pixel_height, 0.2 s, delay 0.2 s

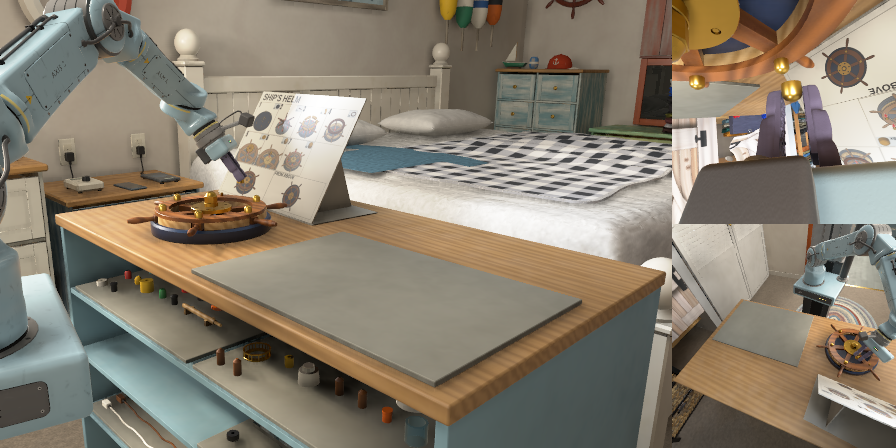R -207 227 1278, 58 82 -3, 4 1 100, 15. Base. Camera 332, 0 25 97, 100 -1 0

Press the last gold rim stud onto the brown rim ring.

R220179086500500500485 B500500500
